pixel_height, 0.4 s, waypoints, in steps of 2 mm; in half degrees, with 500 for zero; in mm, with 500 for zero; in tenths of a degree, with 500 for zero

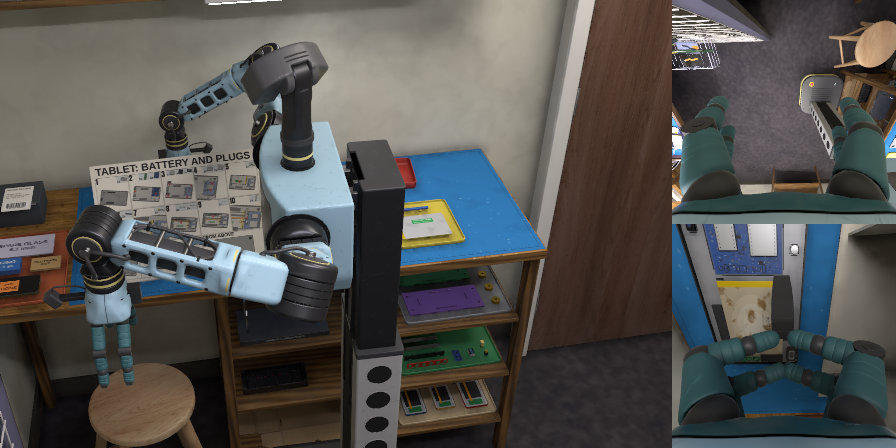R -410 1282 1939, 3 100 0, 18 0 -98, 6, tips 19 -12 109, 19 11 109, -19 5 107, -19 -5 107. L -337 939 961, 0 100 0, -16 0 99, 112, tips 19 66 131, 19 -66 131, -19 -66 131, -19 66 131. Base. Camera 2227, 0 59 81, 100 -1 0

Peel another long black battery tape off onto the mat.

R239177469500501505494t500507495i500488491m500492494r500507494 L117346644500500500500 B500500500
